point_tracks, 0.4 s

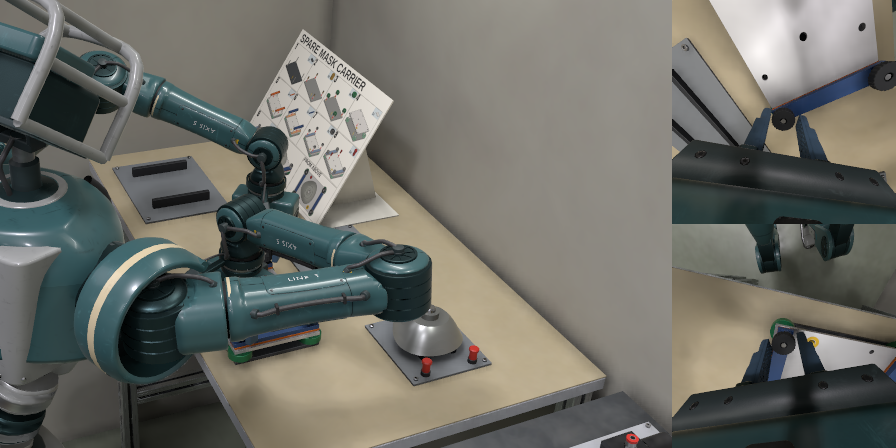R -152 170 1565, -6 86 51, -78 -36 51, 36. L -131 51 1766, -7 86 50, -97 -17 16, 36. Base. Camera 1002, 6 -86 -50
0: (240.7, 266.7, 1.504)
1: (253.0, 336.4, 1.551)
2: (227.5, 321.9, 1.580)
10: (264.8, 192.9, 1.706)
11: (247.8, 248.5, 1.771)
12: (277.5, 254.0, 1.762)
base: (0.000, 0.000, 0.000)

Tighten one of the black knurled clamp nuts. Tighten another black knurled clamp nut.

0: (240.5, 265.7, 1.505)
1: (256.1, 326.2, 1.573)
2: (221.8, 330.4, 1.558)
10: (264.5, 192.9, 1.705)
11: (250.2, 255.9, 1.749)
12: (274.9, 246.4, 1.782)
